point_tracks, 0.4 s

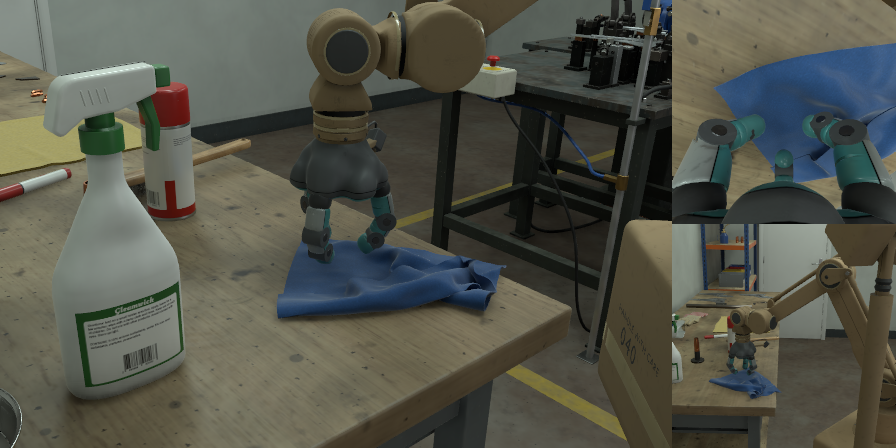R 2 15 821, -2 92 39, 55 34 -77, 45, tips 0 -33 120, 28 16 119, -28 16 119. Camera 1273, 2 -92 -39
0: (339.3, 135.9, 0.774)
1: (321.9, 226.7, 0.846)
2: (352.8, 246.4, 0.796)
3: (0.000, -0.033, 0.120)
4: (0.028, 0.016, 0.119)
5: (-0.028, 0.016, 0.119)

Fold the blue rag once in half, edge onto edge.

0: (339.2, 151.6, 0.781)
1: (322.0, 240.3, 0.853)
2: (352.7, 260.7, 0.803)
4: (0.029, 0.016, 0.119)
5: (-0.029, 0.016, 0.119)
